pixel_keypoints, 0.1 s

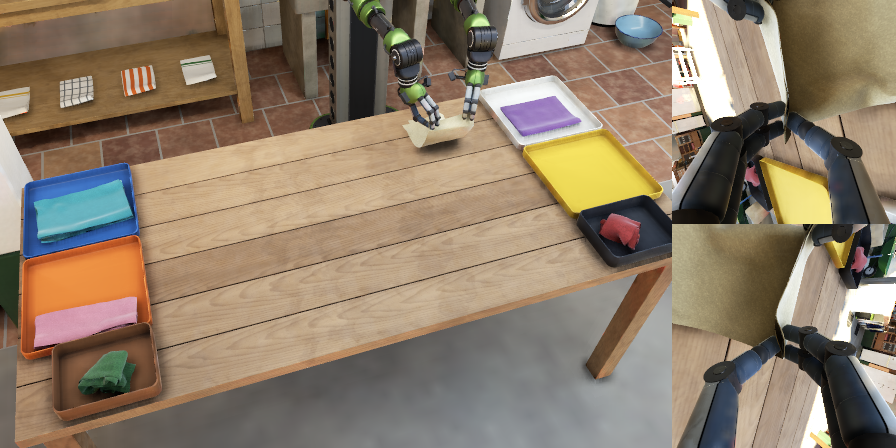R 300 -313 1961, 56 81 17, 50 -17 -85, 0, tips 0 -11 145, 12 6 147, -12 4 147. L 420 -345 1982, -17 99 2, 16 1 99, 0, tips 0 9 145, 12 -6 147, -12 -4 147. Base. Camera 1393, 0 -67 -74

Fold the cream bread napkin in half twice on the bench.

R576305495592356497598352493t500508497i500492497m500494498 L640285495632341495634340495t500493496i500507497m500507497 B500500500
